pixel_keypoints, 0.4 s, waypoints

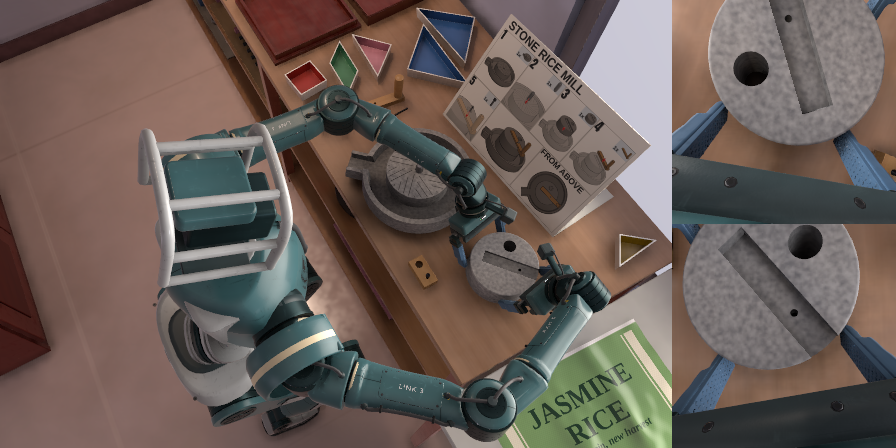R 410 139 1248, -24 7 97, 78 -58 24, 110. L 329 48 1292, 31 68 66, -78 58 -23, 110. Base. Camera 2027, -4 -42 -91

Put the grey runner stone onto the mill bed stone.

R716589501660611500702558501 L639480494628563493669510493 B500500500
